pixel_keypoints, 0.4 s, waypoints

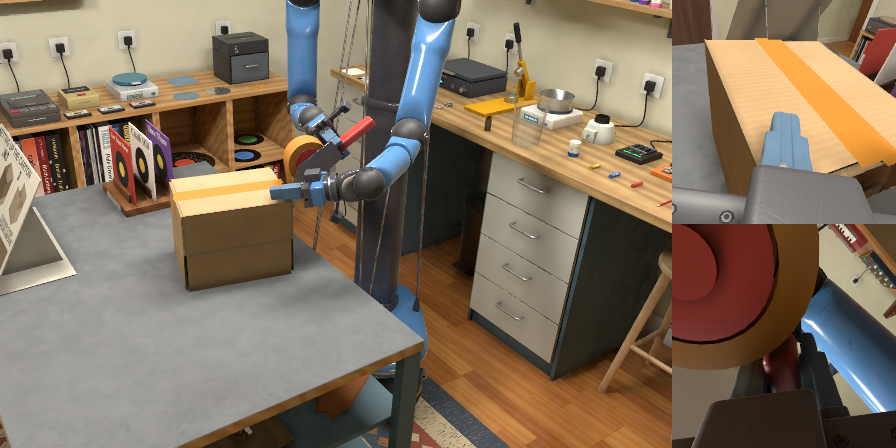R 9 -187 1701, 34 45 -83, 51 65 56, 26. L -142 -74 1620, -98 8 17, 12 -46 88, 0. Base. Camera 931, 3 -88 -48

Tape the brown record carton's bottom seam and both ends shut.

R486370504500391508503399499 L488448502440454502438460502 B500500500
